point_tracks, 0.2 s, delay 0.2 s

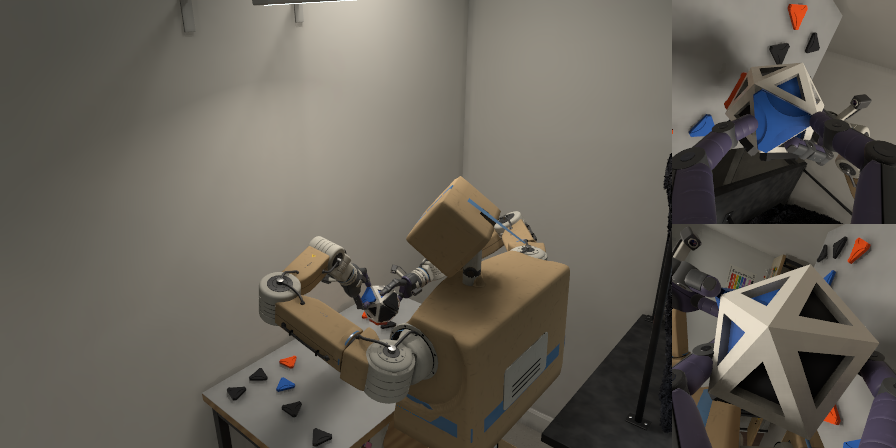R 139 239 1643, -76 42 -49, -4 73 69, 87, tips 0 -50 146, 0 53 146. L 91 203 1596, 40 43 81, 8 -90 44, 43, tips 0 30 146, 0 -30 147. Base. Camera 1020, -5 -92 -38
0: (408.9, 283.4, 1.702)
1: (382.8, 290.9, 1.607)
2: (379.4, 313.2, 1.680)
3: (0.000, -0.050, 0.146)
4: (0.000, 0.053, 0.146)
10: (350.5, 278.3, 1.499)
11: (366.7, 282.4, 1.610)
12: (365.4, 302.9, 1.582)
13: (0.000, 0.030, 0.146)
14: (0.000, -0.030, 0.147)
base: (0.000, 0.000, 0.000)

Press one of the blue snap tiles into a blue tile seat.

0: (408.9, 283.3, 1.702)
1: (382.6, 292.5, 1.612)
2: (379.6, 311.6, 1.675)
3: (0.000, -0.023, 0.144)
4: (0.000, 0.003, 0.136)
10: (353.7, 281.6, 1.506)
11: (369.2, 286.4, 1.615)
12: (368.6, 302.3, 1.595)
13: (0.000, 0.021, 0.144)
14: (0.000, -0.016, 0.144)
